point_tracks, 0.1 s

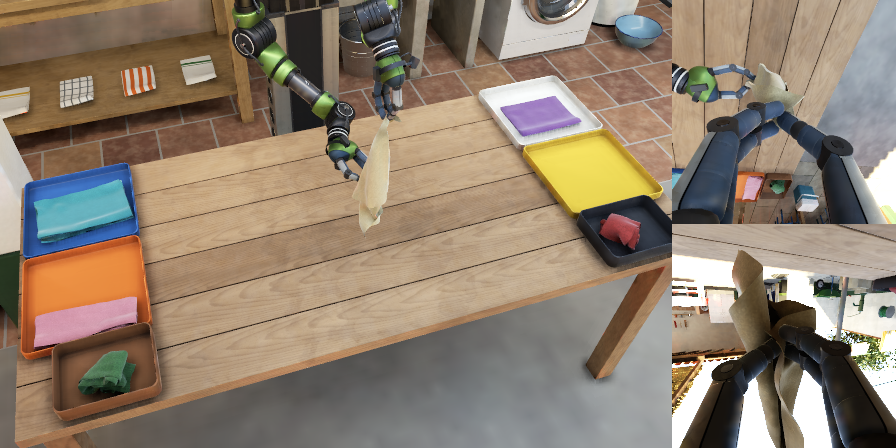R 84 -125 1746, 57 74 -36, 79 -37 49, 0, tips 0 -6 146, 12 3 148, -12 6 148. L 131 -269 1530, 6 77 64, 47 54 -69, 0, tips 0 1 145, 12 -9 147, -12 -11 146. Base. Camera 1393, 0 -67 -74
0: (340.4, 148.4, 1.789)
1: (362.4, 179.4, 1.741)
2: (367.9, 177.0, 1.751)
3: (0.000, -0.006, 0.146)
4: (0.012, 0.003, 0.148)
5: (-0.012, 0.006, 0.148)
10: (388.6, 67.5, 1.454)
11: (390.9, 114.8, 1.523)
12: (386.6, 111.4, 1.537)
13: (0.000, 0.001, 0.145)
14: (0.012, -0.009, 0.147)
15: (-0.012, -0.011, 0.146)
base: (0.000, 0.000, 0.000)

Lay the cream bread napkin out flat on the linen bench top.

0: (329.5, 146.8, 1.770)
1: (352.1, 179.9, 1.734)
2: (357.2, 177.6, 1.746)
3: (0.000, 0.006, 0.141)
4: (0.012, -0.006, 0.143)
5: (-0.012, -0.004, 0.143)
10: (393.1, 69.0, 1.469)
11: (395.6, 115.9, 1.537)
12: (390.7, 112.8, 1.550)
13: (0.000, -0.005, 0.142)
14: (0.012, -0.002, 0.144)
15: (-0.012, -0.008, 0.145)
